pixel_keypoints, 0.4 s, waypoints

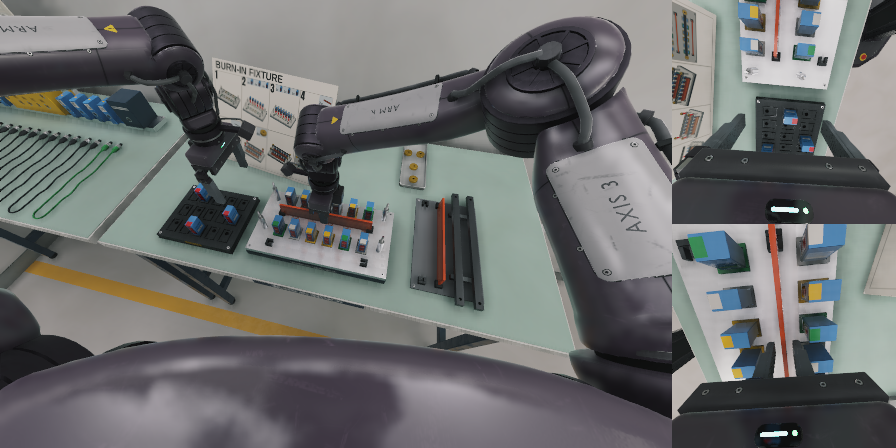R -28 -25 649, 0 54 84, 23 -82 52, 24. L -251 -106 573, 1 55 84, -23 82 -53, 110. Base. Camera 603, 0 -54 -84

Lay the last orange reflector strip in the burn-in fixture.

R489411396489474411493454414 L373370500 B500500500
